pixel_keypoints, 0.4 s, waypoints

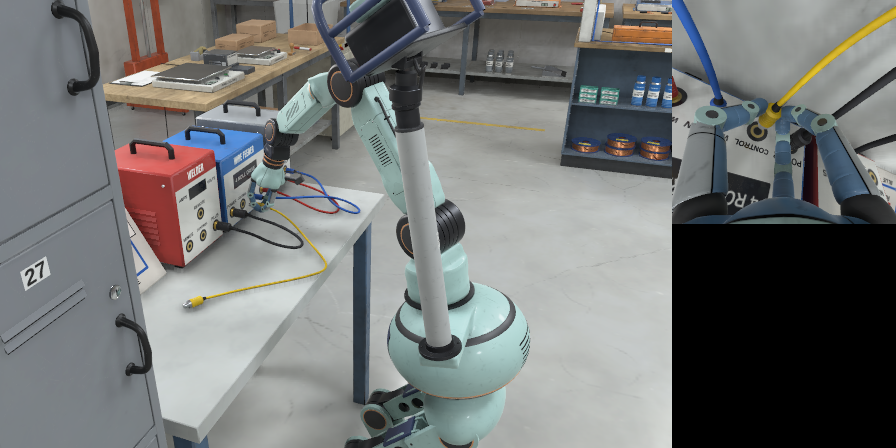R -222 -49 1829, -30 79 53, -37 42 -83, 10, tips 0 -29 145, 5 1 146, -5 1 146. Base. Camera 1696, -1 -89 -45

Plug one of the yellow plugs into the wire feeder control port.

R430422503424469506417478498t500521491i471485475m529485475 B500500500
